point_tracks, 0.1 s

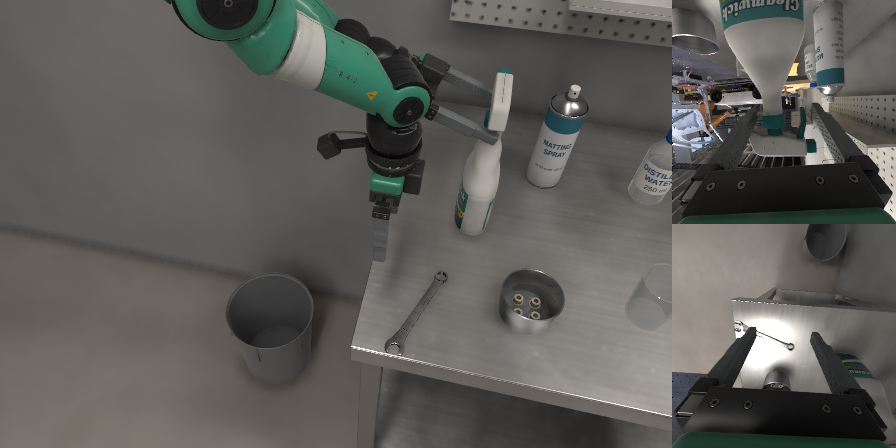R 72 7 835, 1 63 77, 26 -75 61, 80. L 236 -161 871, 91 41 9, 27 -75 61, 80. Base. Camera 784, -1 -63 -77
0: (390.1, 169.1, 0.742)
1: (377.7, 255.1, 0.804)
2: (391.8, 202.6, 0.865)
10: (420.2, 81.8, 0.860)
11: (495.2, 95.6, 0.901)
12: (488.0, 137.8, 0.841)
base: (0.000, 0.000, 0.000)

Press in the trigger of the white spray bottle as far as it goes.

0: (390.1, 169.2, 0.742)
1: (377.6, 255.1, 0.804)
2: (391.7, 202.5, 0.865)
10: (431.3, 84.4, 0.858)
11: (505.8, 98.2, 0.900)
12: (499.3, 140.8, 0.839)
